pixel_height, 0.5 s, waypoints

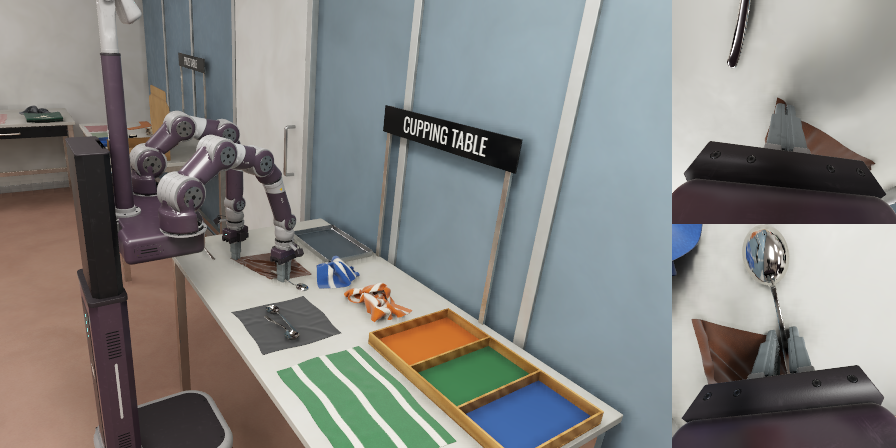R -144 872 1687, 0 100 0, -60 0 -80, 17. L -350 872 1850, 0 100 0, 62 0 78, 2. Base. Camera 885, 2 36 93, 100 -6 0

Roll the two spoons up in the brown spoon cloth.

R283276013501500501492 L235255012500500500498 B500500500
